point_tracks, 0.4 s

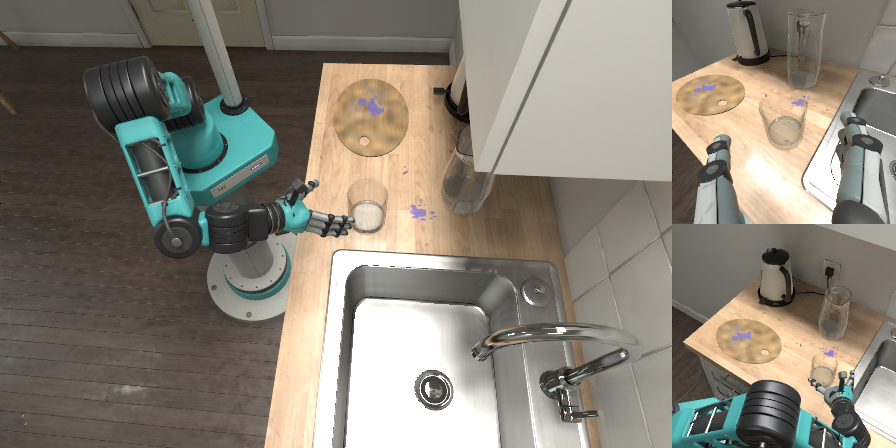R -14 -40 867, 78 -20 59, 53 72 -45, 106, tips 0 -64 122, 19 63 123, 0 63 123, -19 62 123. Camera 888, -5 -50 -87
0: (278.3, 215.0, 0.796)
1: (312.8, 183.4, 0.896)
2: (344.6, 225.7, 0.839)
3: (0.000, -0.064, 0.122)
4: (0.019, 0.063, 0.123)
5: (0.000, 0.063, 0.123)
6: (-0.019, 0.062, 0.123)

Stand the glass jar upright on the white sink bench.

done
